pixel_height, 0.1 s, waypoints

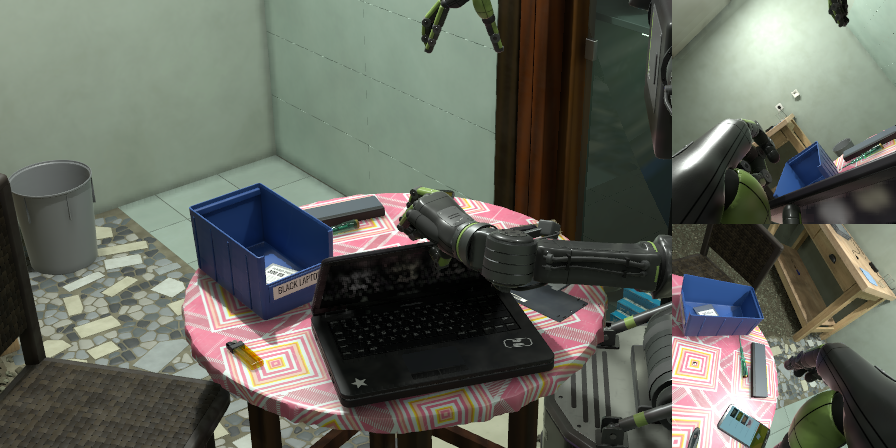R 186 650 1821, 0 100 0, -99 0 17, 96, tips 15 -12 123, 21 106 124, 4 106 125, -13 107 122, -28 104 102. L 88 814 1457, -39 71 59, 39 71 -59, 29, tips 16 -16 107, 16 -77 108, 6 -44 74, -10 -40 66, -21 -39 59. Camera 1024, -2 48 88, 100 5 0

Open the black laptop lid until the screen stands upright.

R463044374500500500500 L407194247500501500497t500499500i500500500m500500500r499501500l500500500
